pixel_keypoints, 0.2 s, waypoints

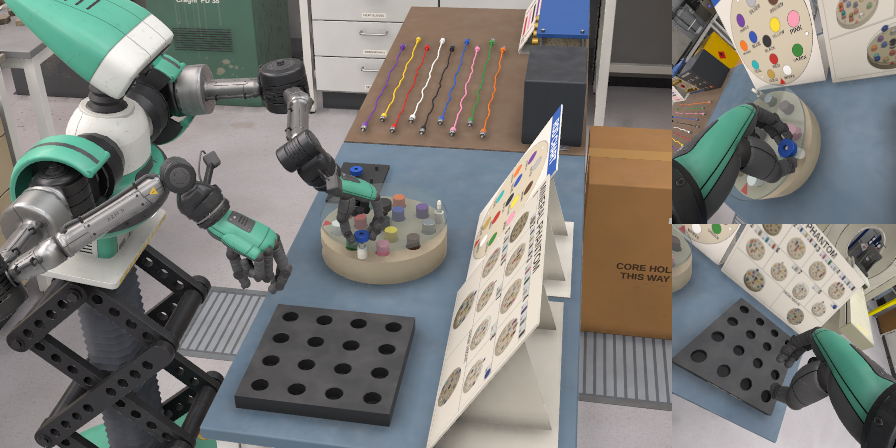R -121 92 1523, 5 86 51, 98 6 -19, 31, tips 15 24 124, 23 70 125, 6 70 125, -10 40 66, -22 39 59. L 46 19 1789, 5 86 51, -90 26 -35, 24, tips 15 -27 125, 24 -67 126, 6 -66 126, -10 -40 66, -21 -39 60. Base. Camera 1039, -5 -85 -52

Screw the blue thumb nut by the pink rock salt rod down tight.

R416486500409582500436585501t500500500i500500500m500500500r500500500l500500500 L521429500516514504531511496t501492498i500505500m500504498r500500499l500500499 B500500500
